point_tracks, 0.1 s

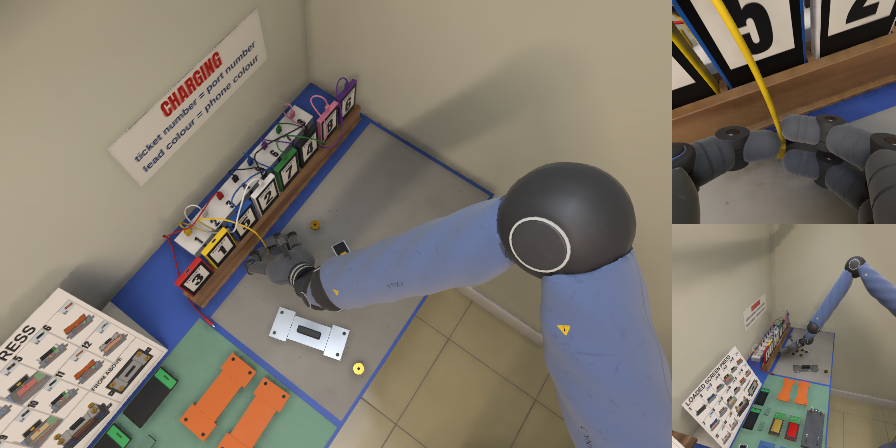R -171 58 1074, -53 -28 80, 81 -44 39, 0, tips 0 -14 159, 15 6 160, -15 10 160. Base. Camera 1880, 1 -35 -94
0: (287.2, 264.0, 0.978)
1: (261.7, 248.4, 1.070)
2: (268.8, 244.7, 1.078)
3: (0.000, -0.014, 0.159)
4: (0.015, 0.006, 0.160)
5: (-0.015, 0.010, 0.160)
base: (0.000, 0.000, 0.000)

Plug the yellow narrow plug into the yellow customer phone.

0: (288.1, 266.0, 0.971)
1: (264.0, 250.8, 1.066)
2: (271.5, 247.1, 1.074)
3: (0.000, -0.012, 0.158)
4: (0.015, 0.004, 0.158)
5: (-0.015, 0.008, 0.159)
